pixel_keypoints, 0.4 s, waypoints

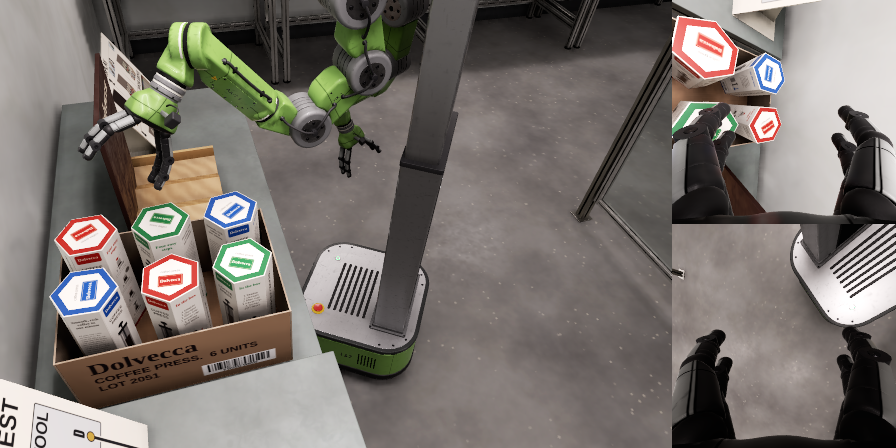R 91 -234 1898, 36 66 66, -74 63 -23, 126, tips 18 -74 147, 18 74 147, -18 74 147, -18 -74 147. L -391 -108 950, -52 85 8, -63 -32 -71, 121, tips 18 69 147, 18 -68 147, -18 -68 147, -18 68 147. Base. Camera 1821, 5 -70 -72

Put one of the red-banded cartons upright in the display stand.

R512366500i500500500m500500500r500500500 L320350505265424469318450512t500500500i500500500m500500500r500500500 B500500500
